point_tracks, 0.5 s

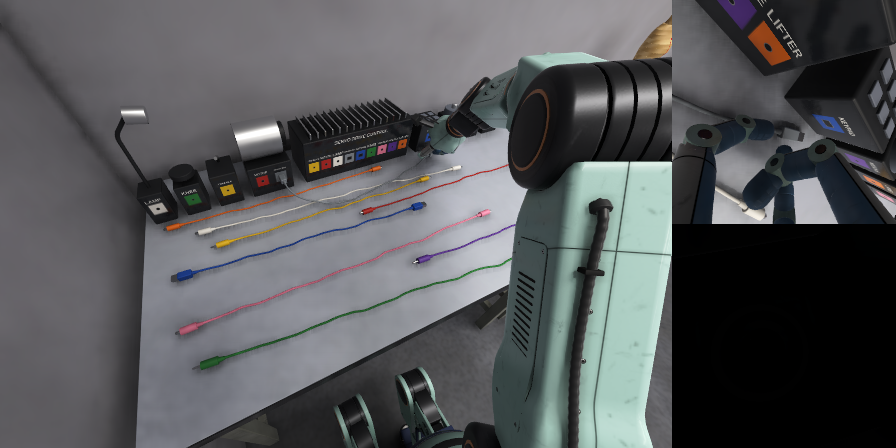R 274 -223 770, -9 6 99, 75 -65 11, 25, tips 0 -19 140, -18 -10 95, -18 11 146. Base. Camera 466, 0 -67 -75
0: (449.3, 130.4, 0.651)
1: (422.6, 151.9, 0.767)
2: (433.4, 142.5, 0.772)
3: (0.000, -0.019, 0.140)
4: (-0.018, -0.010, 0.095)
5: (-0.018, 0.011, 0.146)
base: (0.000, 0.000, 0.000)

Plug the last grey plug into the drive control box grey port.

0: (439.4, 127.4, 0.672)
1: (415.4, 150.1, 0.789)
2: (423.5, 138.8, 0.794)
